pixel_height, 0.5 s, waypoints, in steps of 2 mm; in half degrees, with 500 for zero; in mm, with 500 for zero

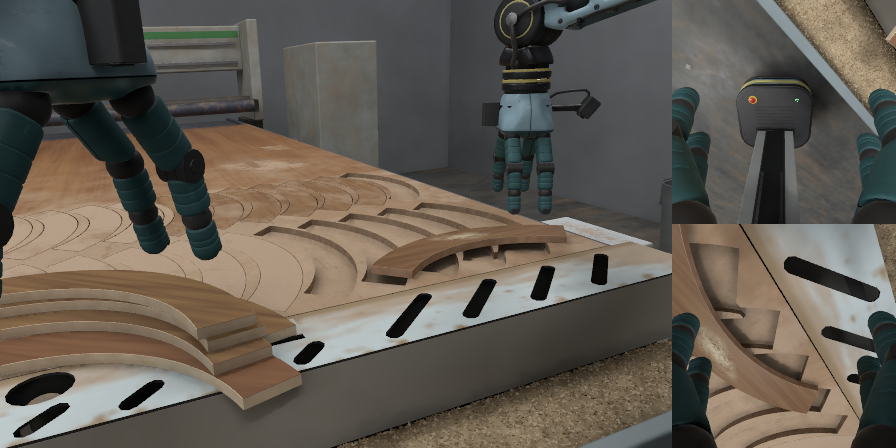R 244 173 692, -1 100 -1, -14 -2 -99, 112, tips 19 -66 131, 19 66 131, -19 66 131, -19 -66 131. L -120 86 221, 0 100 0, 38 0 92, 112, tips 19 66 131, 19 -66 131, -19 -66 131, -19 66 131. Camera 1079, -1 29 96, 100 4 0

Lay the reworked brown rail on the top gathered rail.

R520210423502480500500t500500500i500500500m500500500r500500500 L084276496
